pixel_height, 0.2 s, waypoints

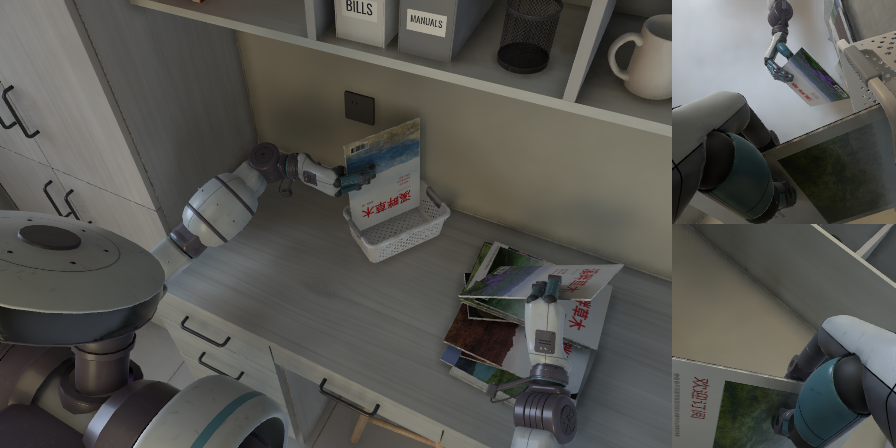R 371 920 624, 40 30 86, -11 -92 37, 0, tips 20 45 152, 30 61 153, 6 67 154. L 28 937 1003, 93 9 35, -36 22 90, 0, tips 21 -47 153, 30 -64 154, 6 -68 154. Camera 1141, -4 75 66, 100 5 0

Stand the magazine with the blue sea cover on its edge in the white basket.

R537270253490502485500t504521492i499484491m500493497 L366171204500500500500t506476491i499516493m500509495
